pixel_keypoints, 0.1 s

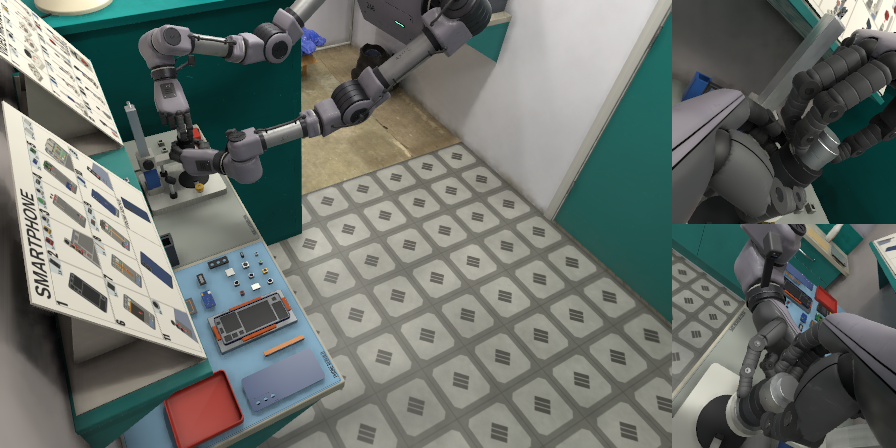R -419 -260 1313, -7 69 72, 43 68 -60, 41, tips 15 19 124, 23 75 125, 5 75 125, -11 40 65, -27 37 58. L -420 -225 1339, -48 -49 73, 88 -30 37, 37, tips 15 -21 124, 23 -74 125, 5 -73 125, -12 -43 56, -28 -40 51. Base. Camera 1857, 5 -68 -73

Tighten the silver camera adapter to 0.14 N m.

R341301499343353494353365504t500505500i500496500m500495500r500500501l500500501 L362404500359377498344382502t503470491i500512498m500516495r500500500l500500500 B500500500
